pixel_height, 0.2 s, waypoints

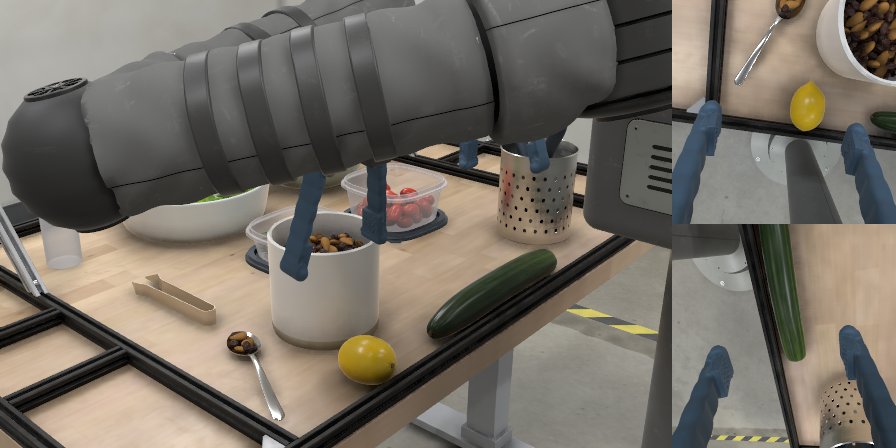R 225 353 1097, 13 99 -12, -72 17 67, 99. L -5 362 827, -13 98 12, 69 0 73, 111. Camera 549, -1 38 93, 100 1 0

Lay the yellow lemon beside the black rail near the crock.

R502159197500500500500 L333243192499500500500
